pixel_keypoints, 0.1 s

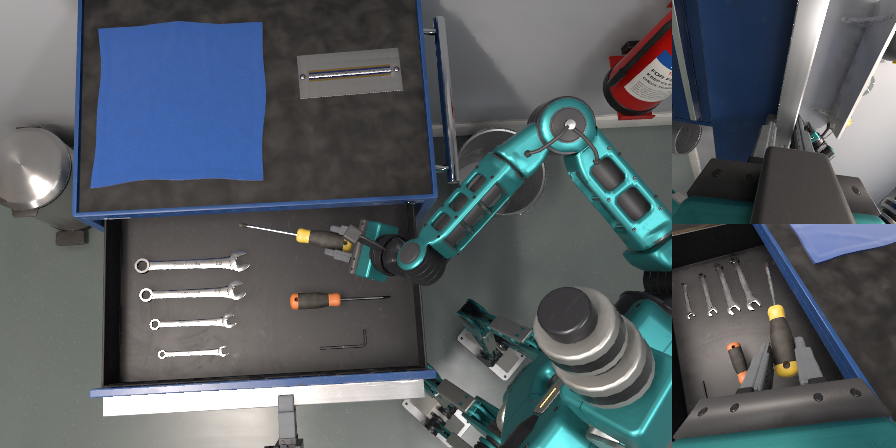R 2 32 1142, -63 -13 76, 24 -97 3, 32. L -90 323 1145, -6 -98 20, 0 -20 -98, 24. Camera 1284, 0 -20 -98

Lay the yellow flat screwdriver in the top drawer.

R544549544500542540502526539 L453861498450763509451762488
